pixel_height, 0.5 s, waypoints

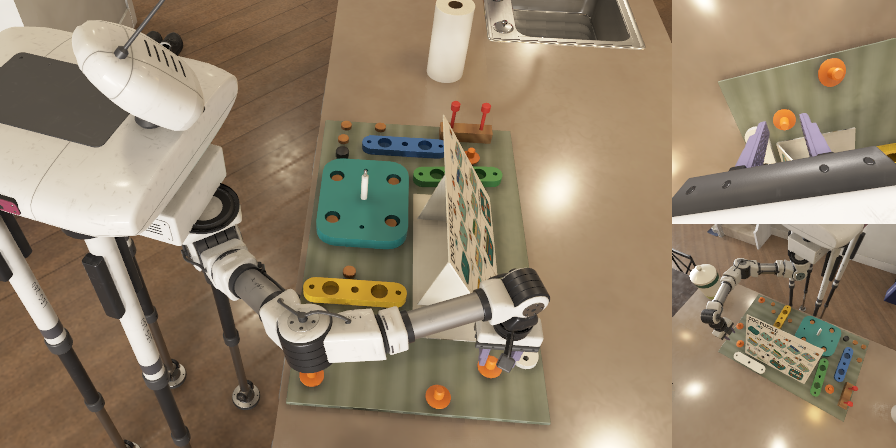R 316 1108 617, 0 100 1, -100 -1 8, 44. Base. Camera 1226, 1 76 65, 100 -1 0

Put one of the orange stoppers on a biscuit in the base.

R496350081500500499500
